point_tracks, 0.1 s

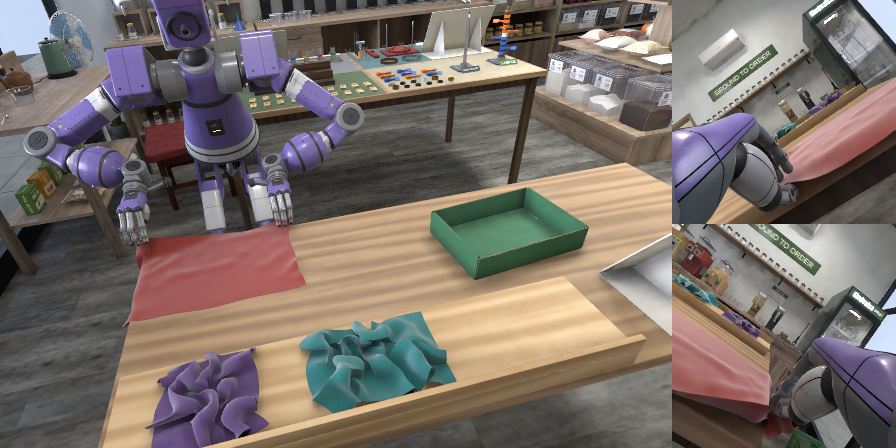R -509 41 1075, 19 98 -2, 14 -5 -99, 0, tips 14 42 125, 23 48 125, 3 49 125, -12 47 122. L -158 -4 1172, 20 97 -13, -11 16 98, 12, tips 15 -33 124, 21 -62 125, 4 -59 125, -13 -59 122. Base. Camera 658, -7 -82 -57
0: (133.3, 194.0, 1.077)
1: (142.8, 238.8, 1.085)
2: (140.3, 238.7, 1.065)
3: (0.014, 0.042, 0.125)
4: (0.023, 0.048, 0.125)
5: (0.003, 0.049, 0.125)
6: (-0.012, 0.047, 0.122)
10: (272.3, 181.6, 1.187)
11: (279.9, 222.6, 1.187)
12: (279.6, 220.8, 1.156)
13: (0.015, -0.033, 0.124)
14: (0.021, -0.062, 0.125)
15: (0.004, -0.059, 0.125)
16: (-0.013, -0.059, 0.122)
base: (0.000, 0.000, 0.000)

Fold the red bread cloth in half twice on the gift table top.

3: (0.017, 0.061, 0.117)
4: (0.020, 0.037, 0.120)
5: (0.004, 0.043, 0.122)
10: (271.9, 180.9, 1.187)
11: (279.4, 221.7, 1.185)
12: (279.3, 220.4, 1.161)
13: (0.015, -0.036, 0.124)
14: (0.021, -0.058, 0.125)
15: (0.004, -0.054, 0.125)
16: (-0.013, -0.053, 0.122)
